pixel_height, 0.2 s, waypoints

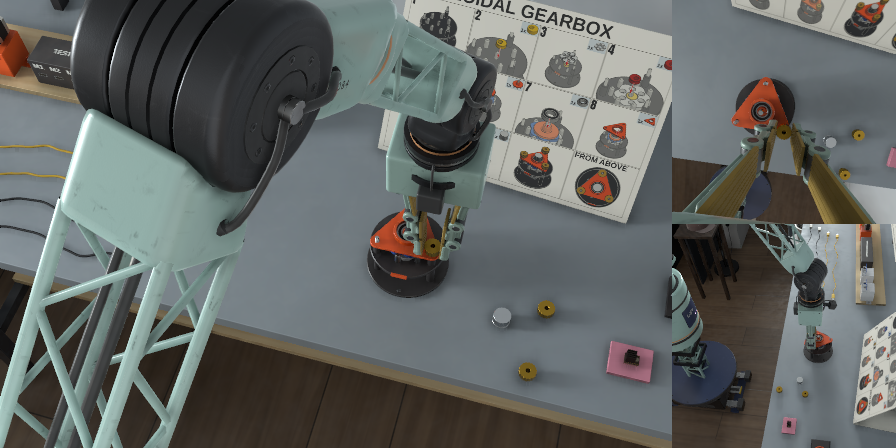R 78 1078 617, 0 100 0, 96 0 -27, 24. Camera 1204, -5 86 51, 100 6 0

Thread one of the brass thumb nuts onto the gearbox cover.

R432240124500511500510
